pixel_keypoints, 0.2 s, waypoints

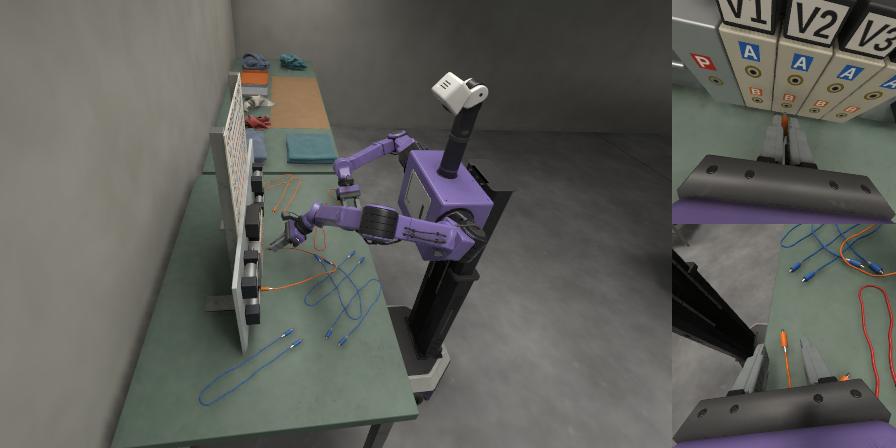R 72 -40 1477, 20 97 -10, -93 16 -31, 45. L -222 79 1247, -79 53 31, -14 -64 75, 10. Base. Camera 954, 8 -77 -64

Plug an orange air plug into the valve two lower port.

R510444500 L457505497433529494433534501 B501500500
